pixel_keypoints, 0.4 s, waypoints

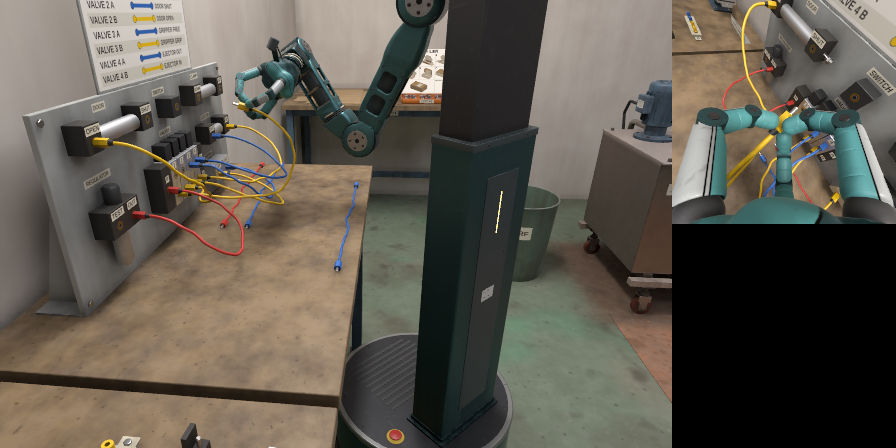R -208 -262 1031, -66 66 -36, -61 -19 77, 9, tips 0 -16 136, 6 4 132, -13 8 136. Base. Camera 1290, -2 -91 -42

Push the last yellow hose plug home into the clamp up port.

R442264557404303574403304569t500506496i504500503m507491493
